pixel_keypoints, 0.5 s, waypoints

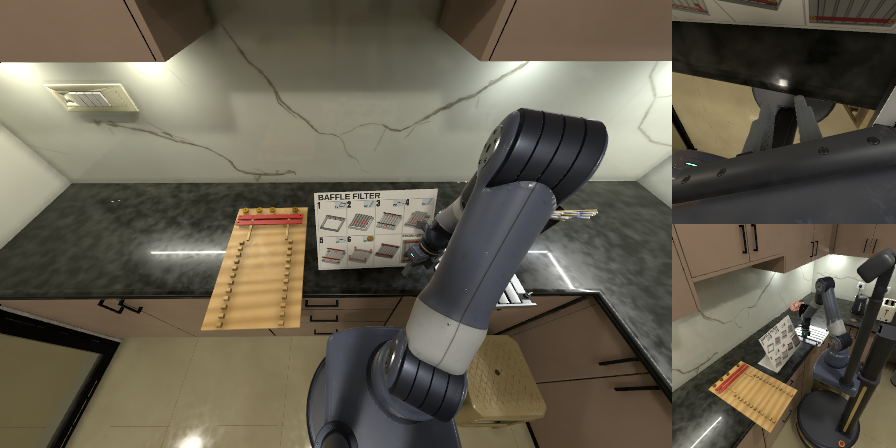R 245 157 745, -24 69 68, 89 -11 43, 27. Base. Head 0 52. Camera 787, 0 -62 -78

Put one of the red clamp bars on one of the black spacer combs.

R518530490506570493518556504 B500500500 E500500
